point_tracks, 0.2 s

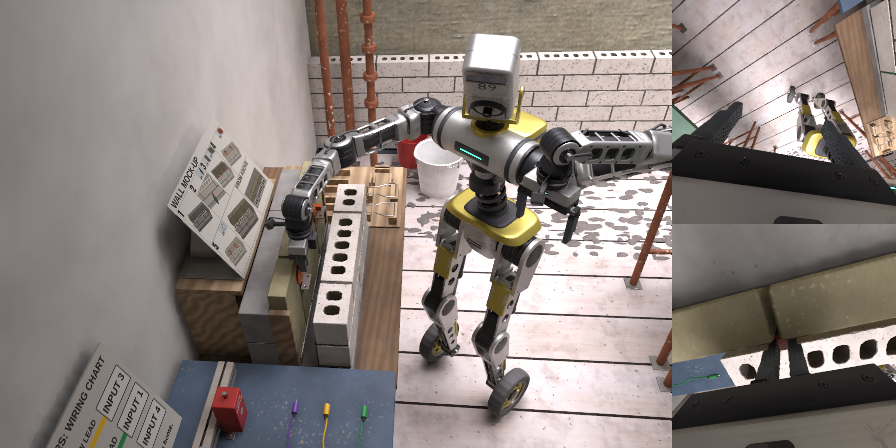R -89 113 1645, 6 74 67, 12 -67 74, 13. L 462 1 1319, 8 75 66, -65 -46 60, 110. Base. Camera 1470, -8 -74 -66
0: (298.4, 232.1, 1.565)
1: (301.9, 268.0, 1.633)
2: (303.8, 259.5, 1.657)
10: (551.2, 180.7, 1.239)
11: (517.8, 210.2, 1.358)
12: (568.2, 237.4, 1.280)
base: (0.000, 0.000, 0.000)

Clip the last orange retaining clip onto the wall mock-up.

0: (297.4, 232.4, 1.566)
1: (301.3, 266.6, 1.639)
2: (302.4, 261.5, 1.654)
